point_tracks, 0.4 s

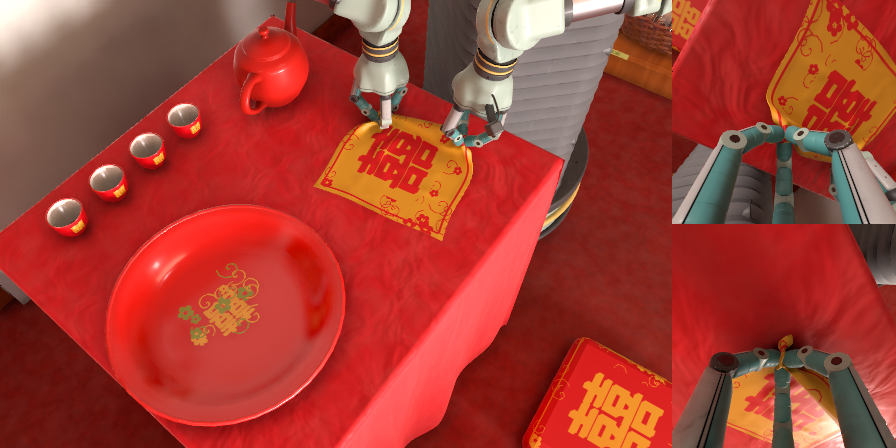R 85 -195 1107, 8 59 80, 93 25 -28, 2, tips 0 -12 141, 8 2 139, -7 2 139. L 213 -145 1006, -11 57 82, -85 37 -37, 1, tips 0 9 143, 7 -3 142, -7 -4 142. Camera 831, -7 -55 -83
0: (379.7, 64.9, 1.010)
1: (375.2, 115.9, 1.110)
2: (386.7, 118.4, 1.104)
3: (0.000, -0.012, 0.141)
4: (0.008, 0.002, 0.139)
5: (-0.007, 0.002, 0.139)
10: (484.5, 82.1, 0.908)
11: (457.5, 138.5, 1.002)
12: (467.1, 134.6, 1.009)
13: (0.000, 0.009, 0.143)
14: (0.007, -0.003, 0.142)
15: (-0.007, -0.004, 0.142)

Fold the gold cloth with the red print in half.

0: (380.5, 68.6, 1.010)
1: (372.8, 118.7, 1.111)
2: (390.4, 122.5, 1.101)
3: (0.000, -0.017, 0.144)
4: (0.014, 0.008, 0.145)
5: (-0.014, 0.008, 0.144)
10: (484.5, 82.3, 0.907)
11: (452.9, 140.6, 0.998)
12: (471.7, 132.8, 1.013)
13: (0.000, -0.011, 0.129)
14: (-0.019, 0.011, 0.120)
15: (0.020, 0.011, 0.119)
